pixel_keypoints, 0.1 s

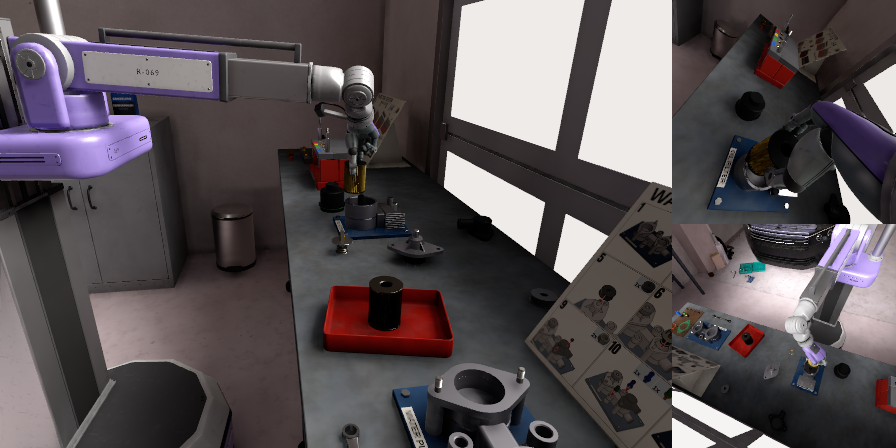R 48 -146 1077, -1 93 37, 16 -36 92, 49, tips 15 13 123, 24 77 123, 6 77 123, -8 29 64, -17 31 57. Camera 431, 0 -93 -37

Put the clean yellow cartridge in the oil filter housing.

R526343499524418506526411493t501517497i498488498m500491498r499500499l501500501
